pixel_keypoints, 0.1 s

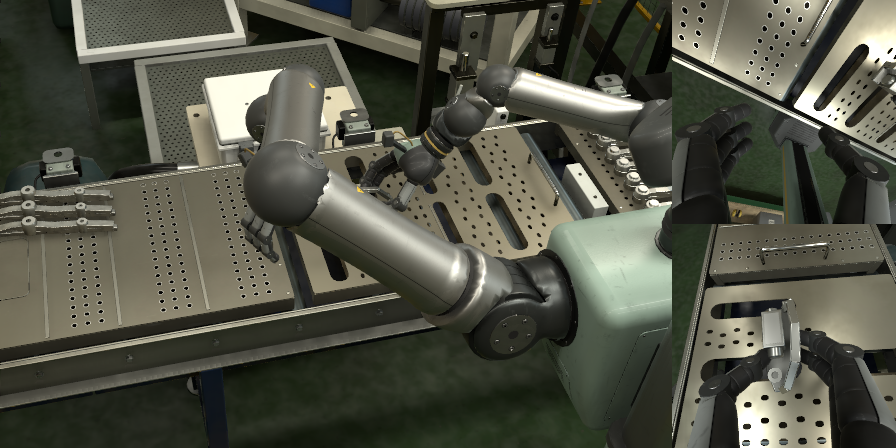R 76 -44 1708, -66 64 39, -26 -69 68, 23, tips 0 -24 144, 23 17 146, 0 17 147, -23 78 145. L -80 16 1513, 7 73 68, 77 -47 43, 78, tips 0 50 145, 23 -45 147, 0 -45 147, -23 -45 147. Camera 1347, 3 -71 -70

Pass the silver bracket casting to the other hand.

R585393496543465498539449493t500520493i500486495m500480492r500500500 L447412502474475502440516503t500486499i500509499m500509499r500509499
